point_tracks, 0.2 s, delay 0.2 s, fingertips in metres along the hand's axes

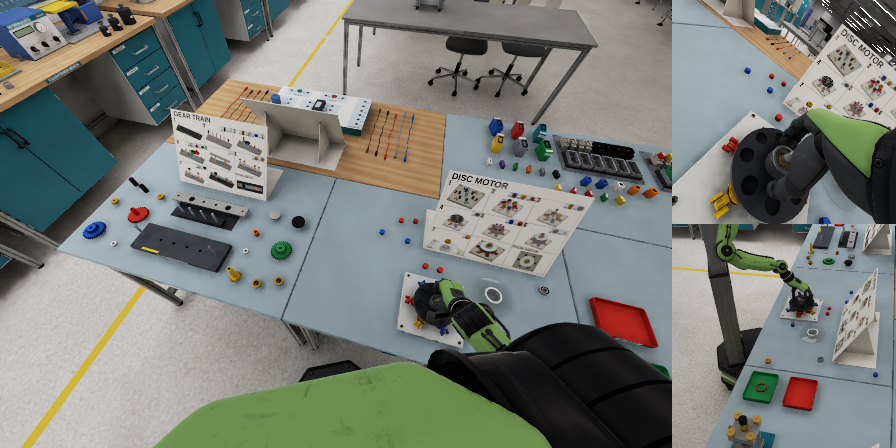R 313 238 785, 0 56 83, 23 -81 54, 58, tips 15 10 124, 23 83 125, 6 83 125, -10 40 64. Base. Head -10 56. Camera 856, 0 -56 -83
0: (451.6, 287.0, 0.685)
1: (436.7, 313.4, 0.764)
2: (437.1, 288.6, 0.806)
3 thumb: (0.015, 0.010, 0.124)
4 index: (0.023, 0.083, 0.125)
5 middle: (0.006, 0.083, 0.125)
6 ring: (-0.010, 0.040, 0.064)
base: (0.000, 0.000, 0.000)
head: (-0.178, 0.981)

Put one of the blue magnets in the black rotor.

0: (454.3, 286.6, 0.679)
1: (439.0, 313.3, 0.758)
2: (439.5, 288.2, 0.800)
5 middle: (0.006, 0.084, 0.125)
6 ring: (-0.010, 0.040, 0.066)
